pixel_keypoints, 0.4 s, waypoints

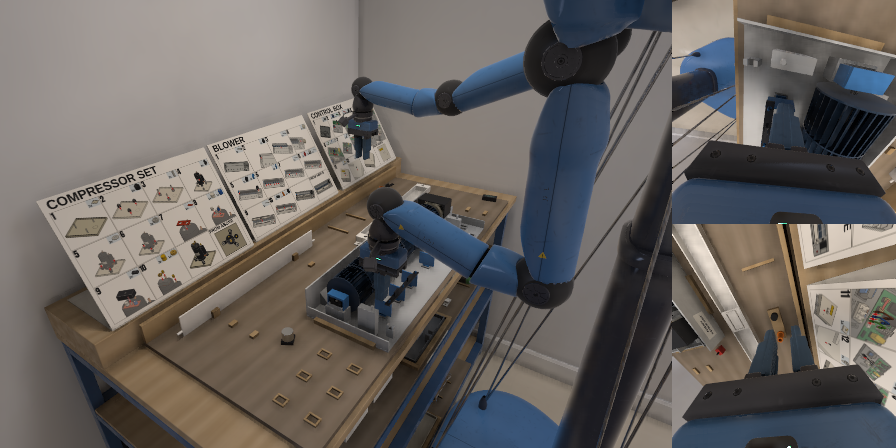R 93 -242 1460, 3 89 46, -77 -27 57, 22. L 105 160 959, 2 89 46, -83 -25 51, 0. Base. Camera 666, -2 -89 -46

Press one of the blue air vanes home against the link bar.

R526345500 L546537502540602502548606502 B500500500
